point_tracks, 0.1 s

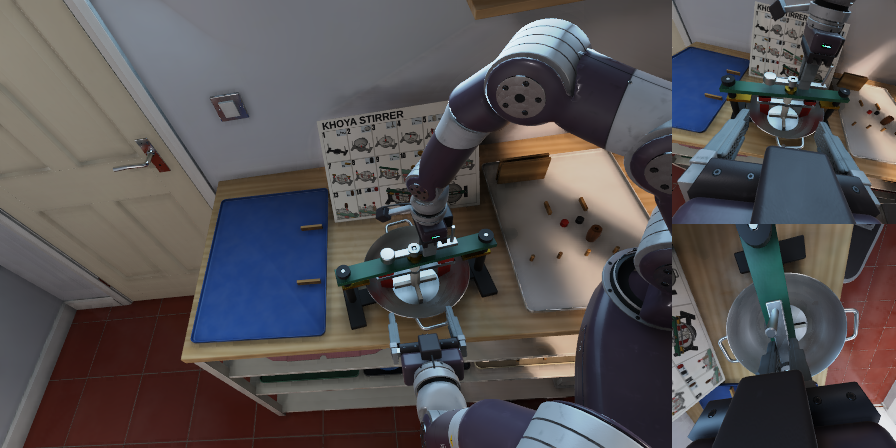R 202 49 863, 18 57 80, 16 79 -60, 17. L 158 177 725, 2 -51 86, 98 -15 -11, 94. Base. Camera 937, -18 -57 -80
0: (427.2, 212.7, 0.767)
1: (424.1, 238.1, 0.874)
2: (429.2, 252.0, 0.852)
10: (432.7, 372.6, 0.622)
11: (451.3, 314.5, 0.719)
12: (389.4, 321.8, 0.731)
base: (0.000, 0.000, 0.000)

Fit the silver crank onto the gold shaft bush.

0: (427.4, 213.9, 0.771)
1: (425.3, 242.3, 0.873)
2: (428.0, 249.7, 0.861)
10: (432.6, 372.6, 0.622)
11: (451.2, 314.5, 0.719)
12: (389.3, 321.8, 0.731)
